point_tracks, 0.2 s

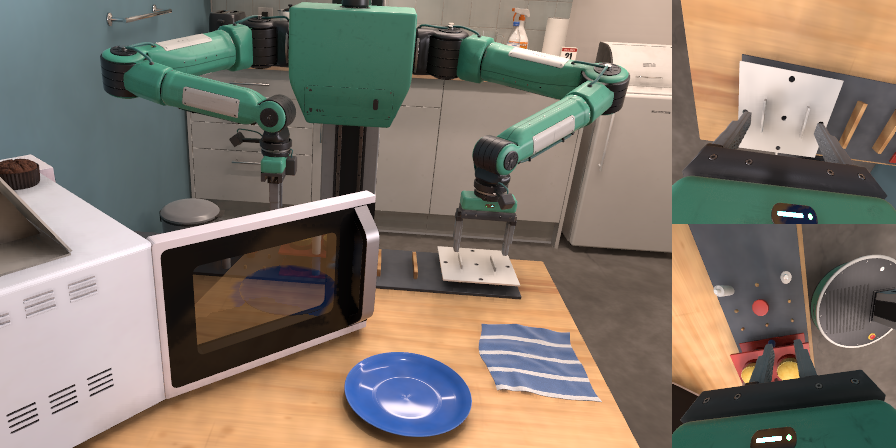R -135 -43 1343, -4 92 40, 8 -39 92, 30. L 315 51 1295, -5 92 40, -100 -8 5, 94. Base. Camera 634, 4 -91 -41
0: (275.0, 152.7, 1.295)
1: (273.1, 208.0, 1.320)
2: (276.9, 200.0, 1.366)
10: (488.2, 194.7, 1.247)
11: (453.5, 244.2, 1.298)
12: (506.3, 248.3, 1.292)
base: (0.000, 0.000, 0.000)

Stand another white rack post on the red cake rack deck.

0: (253.1, 158.1, 1.315)
1: (251.5, 212.4, 1.340)
2: (256.0, 204.3, 1.386)
10: (488.1, 194.7, 1.247)
11: (453.5, 244.2, 1.298)
12: (506.2, 248.3, 1.292)
